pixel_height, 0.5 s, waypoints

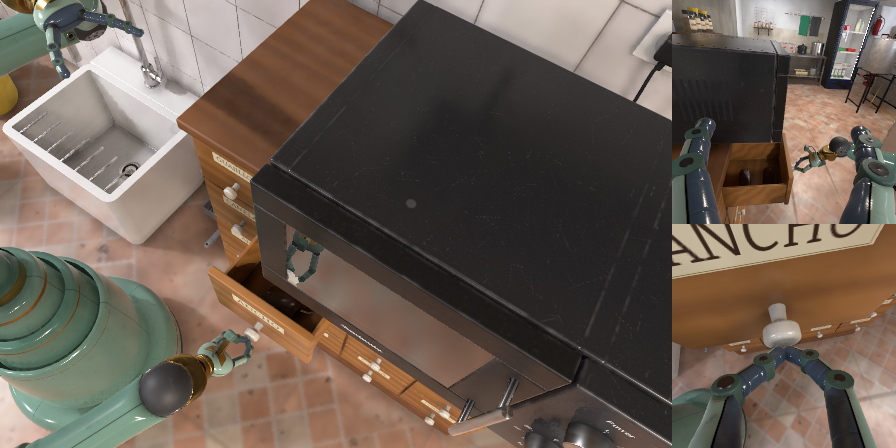R -87 790 205, 48 68 55, 75 0 -66, 0, tips 0 -3 96, 0 4 97. L -240 416 442, 76 7 -65, -65 -3 -76, 83, tips 0 50 96, 0 -49 97. Camera 841, 7 88 48, 100 -8 0

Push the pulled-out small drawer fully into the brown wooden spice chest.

R271306050511500490500t500529472i500463451 L100049425500500500500
